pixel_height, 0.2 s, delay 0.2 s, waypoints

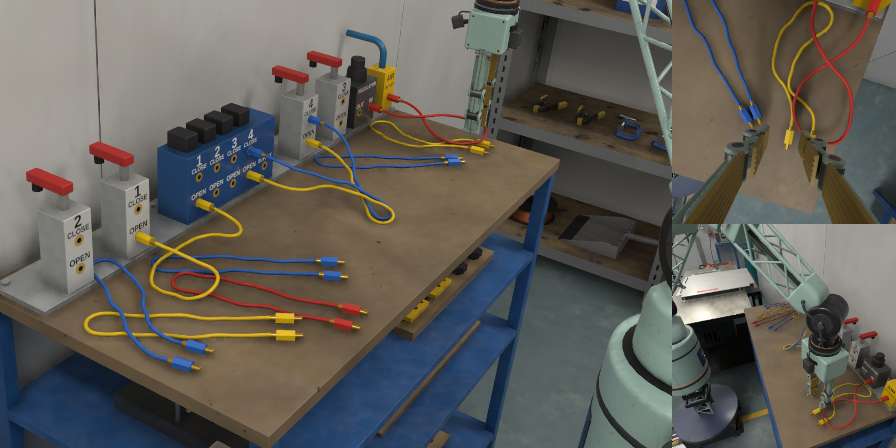R 367 739 1853, -1 100 -2, 38 2 92, 50. Base. Camera 823, 4 48 87, 100 -9 0

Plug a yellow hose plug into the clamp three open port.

R477123070502507499500 B500500500
